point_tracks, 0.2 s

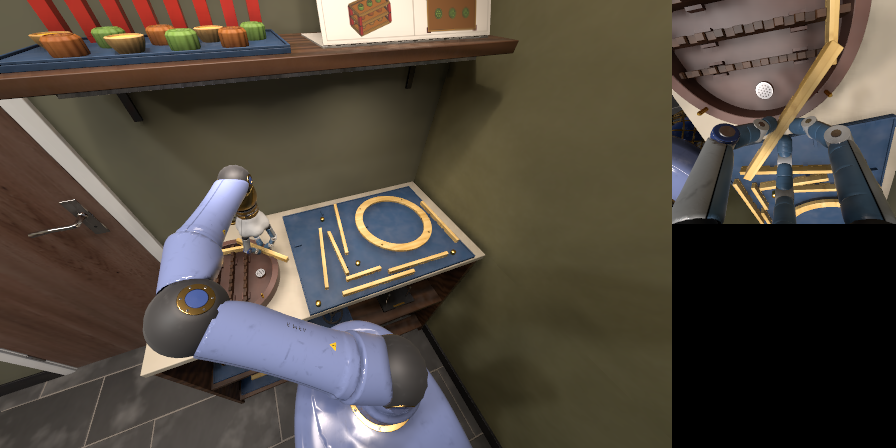R -236 71 711, 1 69 73, 41 -66 62, 15, tips 0 -18 146, 12 8 146, -12 8 145. Base. Camera 1531, 0 -69 -73
0: (250.0, 219.0, 0.623)
1: (257.3, 249.5, 0.700)
2: (264.0, 241.6, 0.721)
3: (0.000, -0.018, 0.146)
4: (0.012, 0.008, 0.146)
5: (-0.012, 0.008, 0.145)
base: (0.000, 0.000, 0.000)

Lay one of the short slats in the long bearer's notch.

0: (239.7, 217.8, 0.627)
1: (249.7, 246.7, 0.708)
2: (252.8, 241.9, 0.721)
3: (0.000, -0.015, 0.145)
4: (0.011, 0.006, 0.145)
5: (-0.010, 0.006, 0.145)
